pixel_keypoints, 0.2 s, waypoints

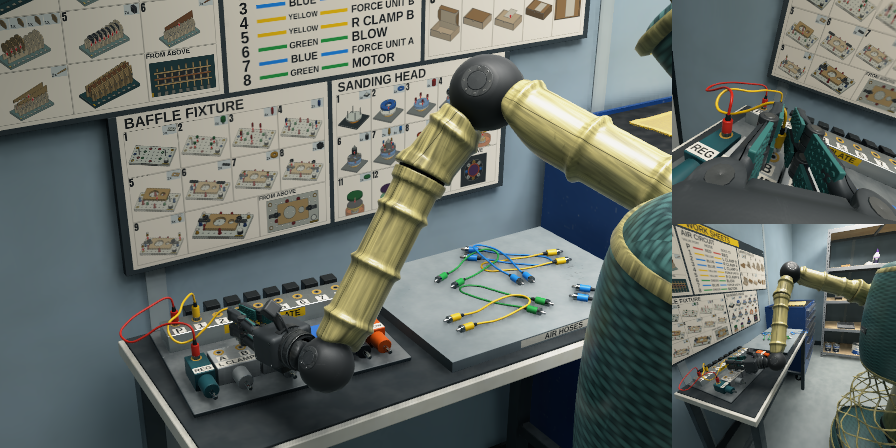R -160 166 1665, -63 -21 75, 77 -27 58, 12. Base. Camera 931, -2 -91 -41

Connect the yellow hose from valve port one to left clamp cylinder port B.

R447681502401652504411646500 B500500500
